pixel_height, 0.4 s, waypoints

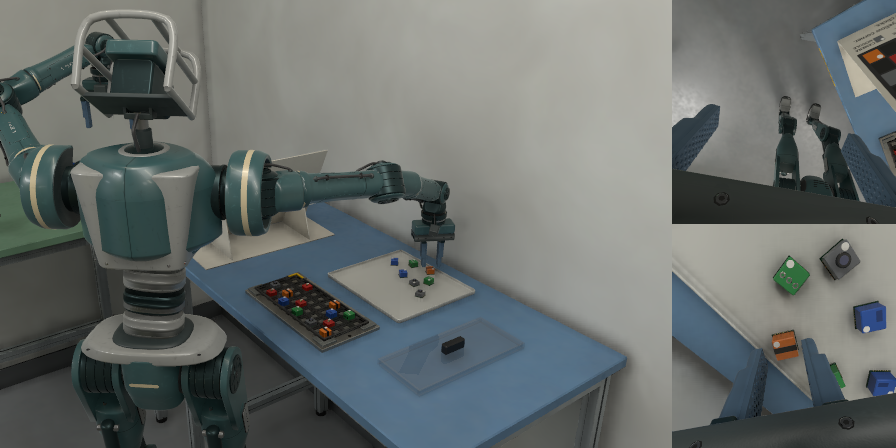R 269 870 1757, 0 100 0, -99 0 -12, 32. L -605 502 1844, 0 100 0, 100 0 -8, 110. Base. Camera 910, 0 40 92, 100 0 0

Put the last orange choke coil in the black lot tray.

R429265027500499500484 L110123408 B500500500
